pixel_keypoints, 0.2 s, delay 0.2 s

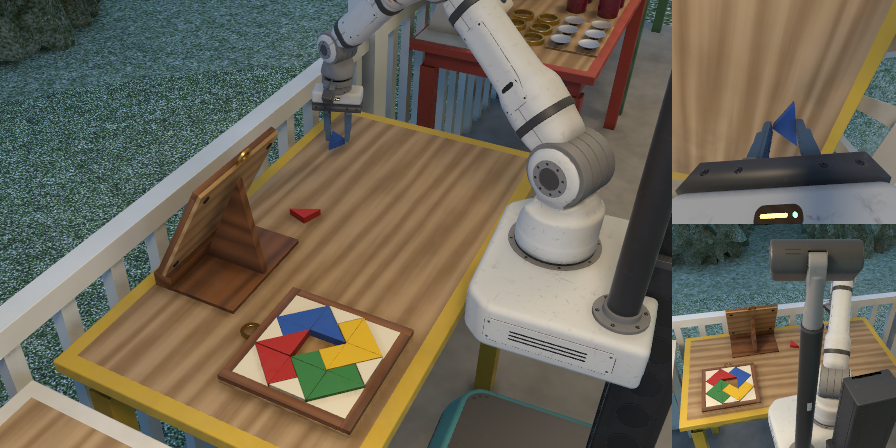R 4 -207 1754, 1 80 60, -99 -8 12, 33. Base. Camera 960, -1 -80 -60

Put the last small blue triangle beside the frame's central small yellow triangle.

R500324458509399457491392463 B500500500
